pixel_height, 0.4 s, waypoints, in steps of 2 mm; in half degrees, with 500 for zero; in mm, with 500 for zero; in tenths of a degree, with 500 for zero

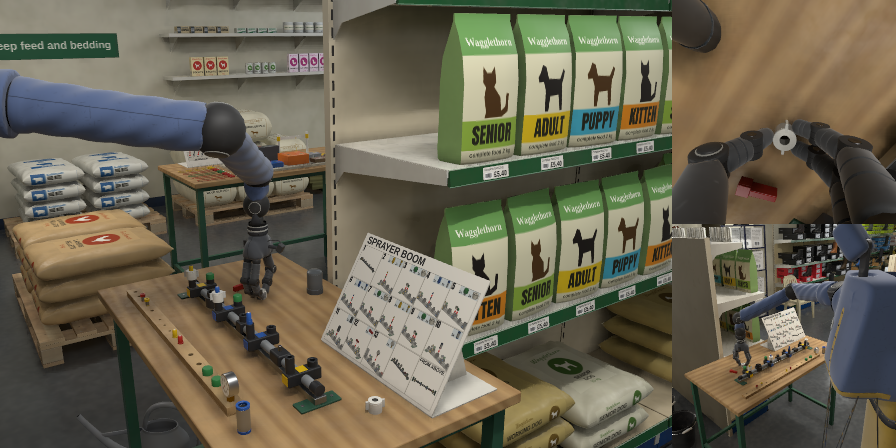R -236 707 1741, 0 100 0, -45 0 -89, 22, tips 0 -25 177, 15 20 178, -15 20 178. Base. Camera 1584, 0 28 96, 100 1 0

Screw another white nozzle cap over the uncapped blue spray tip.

R260289438500500500482t500509497i500495497m500494497 B500500500
